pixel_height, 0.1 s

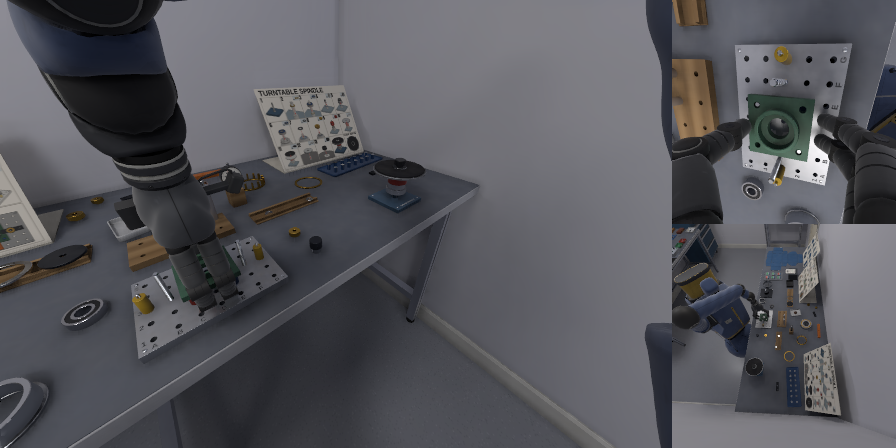R -213 264 261, -14 98 18, 62 22 -76, 86, tips 0 -55 177, 15 53 178, -15 53 178. Base. Head -3 34. Camera 316, 0 56 83, 100 0 0

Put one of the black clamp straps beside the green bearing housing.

R202262063500500500499t500500500i500500500m500501500 B500500500
